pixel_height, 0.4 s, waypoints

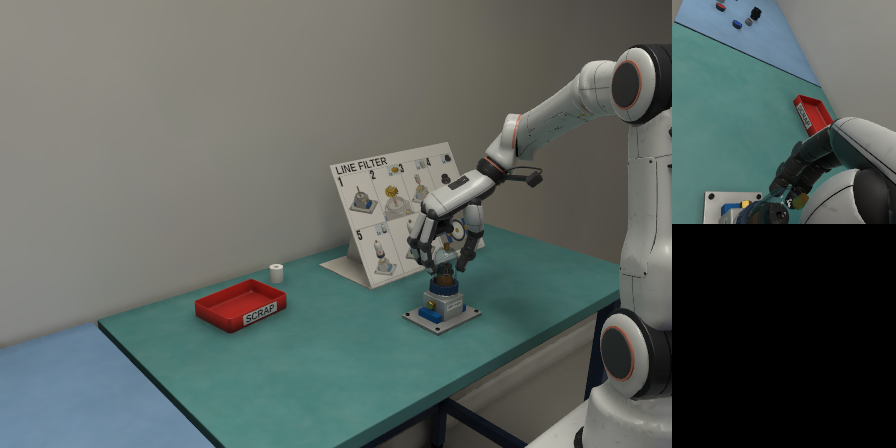R 225 493 1176, -4 100 0, -99 -4 -13, 41, tips 21 35 176, 35 98 177, 9 97 178, -15 61 80, -31 59 73. Base. Camera 614, 0 33 94, 100 0 0

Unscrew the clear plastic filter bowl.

R445262121500530500506t500498500i500504500m500504500r500500500l501500500 B500500500
